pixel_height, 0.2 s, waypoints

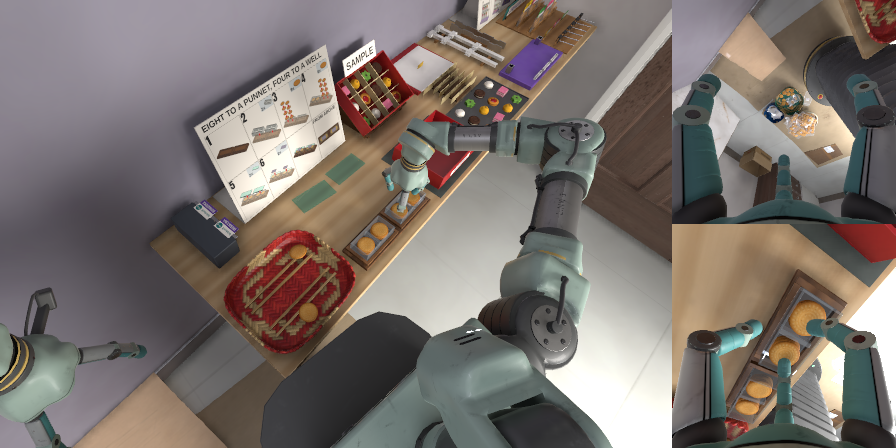R 218 814 608, 4 99 11, 76 4 -65, 58, tips 0 -36 146, 32 19 146, -32 19 146. L -327 579 80, 0 100 0, 77 0 63, 142, tips 0 82 147, 71 -41 147, -71 -41 147. Base. Camera 873, 4 85 53, 100 -5 0

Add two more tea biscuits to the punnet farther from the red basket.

R401195053500500500501t500500500i500500501m500500501 L080389294500500500500 B500500500
